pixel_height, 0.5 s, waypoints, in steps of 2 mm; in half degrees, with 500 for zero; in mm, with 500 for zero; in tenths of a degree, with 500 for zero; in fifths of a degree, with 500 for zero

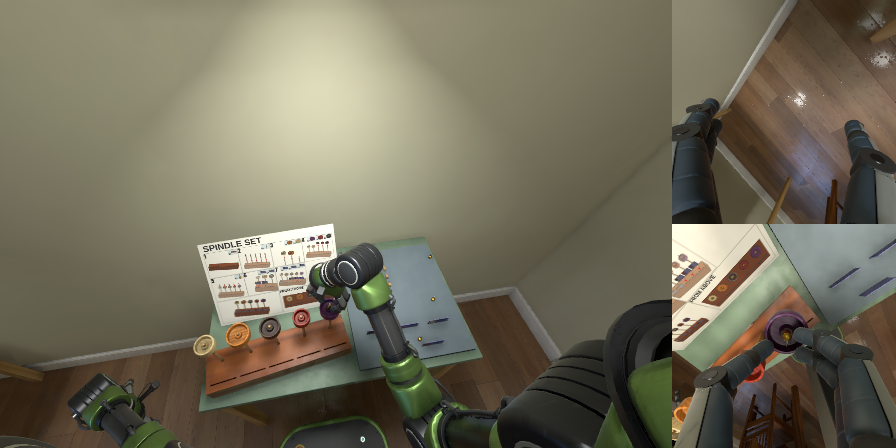R -20 676 315, 0 100 0, 93 0 -37, 21, tips 0 -20 145, 12 18 146, -12 18 147. L -594 976 124, -33 91 25, 67 42 -61, 126, tips 0 75 145, 12 -74 147, -12 -74 147. Base. Head -9 49. Camera 1716, 0 75 66, 100 0 0

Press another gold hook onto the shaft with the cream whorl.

R330295533500500500501t500499501i500500501m500500500 L140403370500500500500 B500500500
